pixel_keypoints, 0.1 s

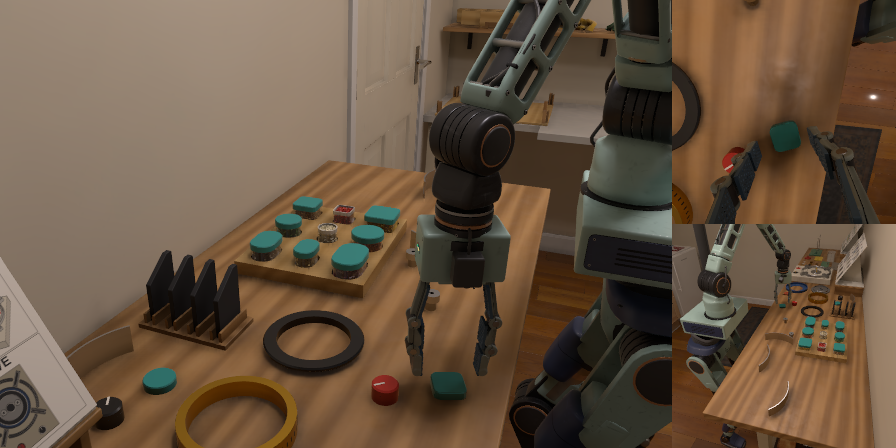R 141 166 728, 0 91 41, 100 0 0, 67. Base. Camera 496, 0 -91 -41

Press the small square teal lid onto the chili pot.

R620573503582697502641698502 B500500500
